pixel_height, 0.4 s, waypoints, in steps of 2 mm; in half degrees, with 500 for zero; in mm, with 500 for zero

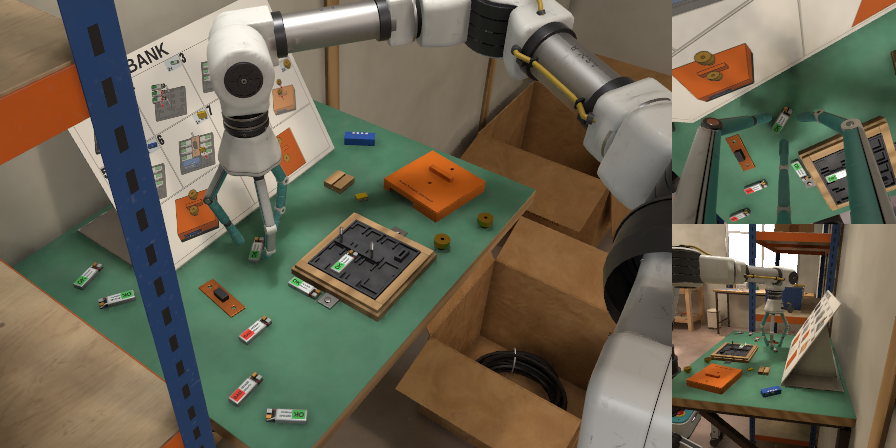R -121 706 763, 0 100 0, 100 0 -9, 44, tips 0 -28 200, 25 14 200, -25 14 199. Camera 1582, 0 66 75, 100 1 0

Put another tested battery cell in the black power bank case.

R258247431500500500501t500500500i500500500m500500500
